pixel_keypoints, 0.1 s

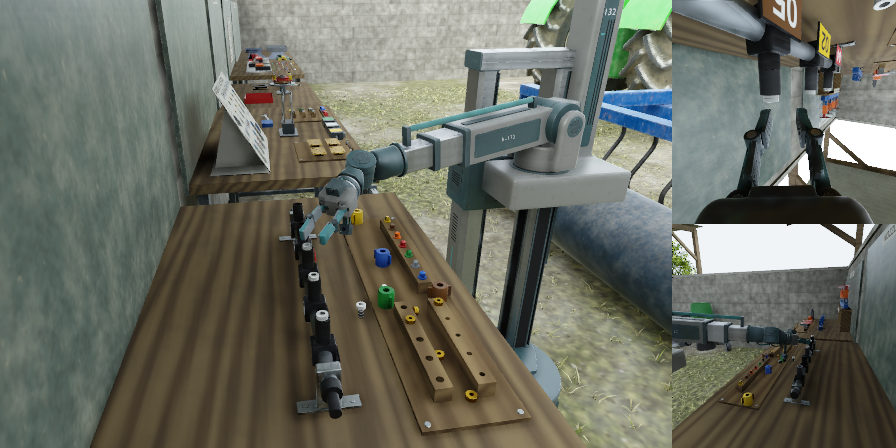R -42 19 945, -43 63 -65, 90 20 -40, 31. Camera 568, -1 -91 -41

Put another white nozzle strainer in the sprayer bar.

R512447454482517472506524478
